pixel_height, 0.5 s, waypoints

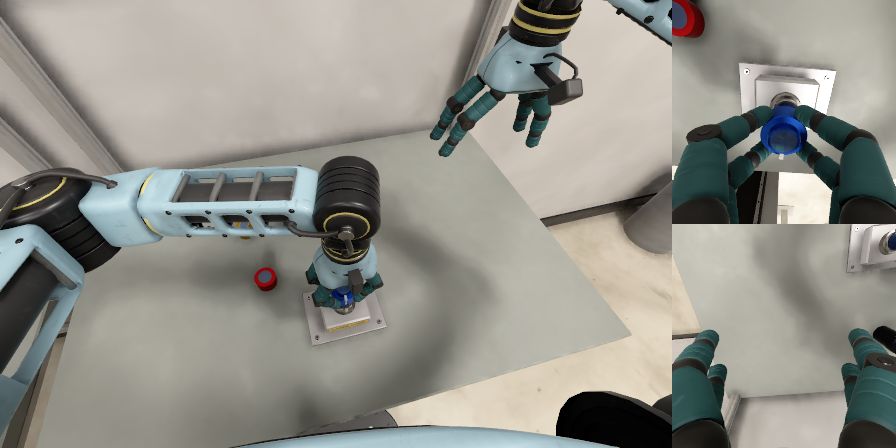R 218 279 360, 0 100 0, -99 0 -15, 112, tips 19 -66 131, 19 66 131, -19 66 131, -19 -66 131. L 11 453 196, 0 100 0, 95 0 31, 18, tips 20 17 130, 19 -18 130, -19 -18 130, -19 18 130. Base. Camera 556, 0 81 58, 100 0 0

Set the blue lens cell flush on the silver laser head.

R484134278500500500500 L343292084501495499485t498490497i502520491m502521491r502479490 B500500500
